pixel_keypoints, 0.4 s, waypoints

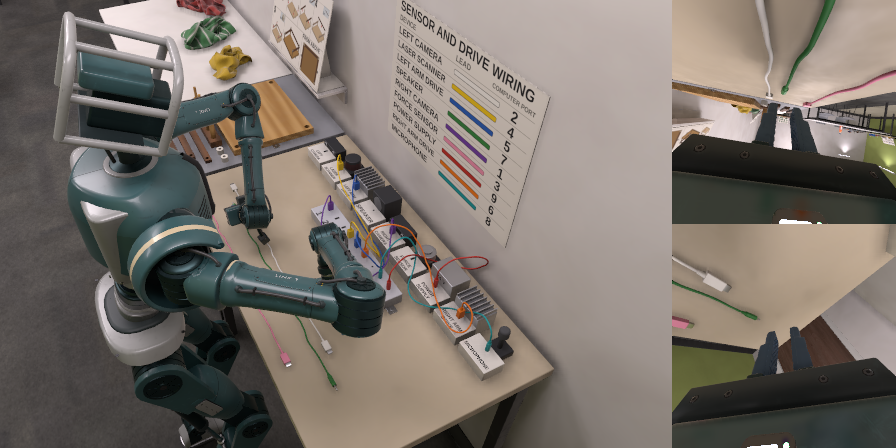R 30 230 1258, 25 95 17, 96 -21 -19, 18. L -285 -49 1658, -38 -15 91, -90 31 -32, 19. Base. Camera 1167, 0 -72 -70

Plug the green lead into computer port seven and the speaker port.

R470612554481691517497681530 L412482500
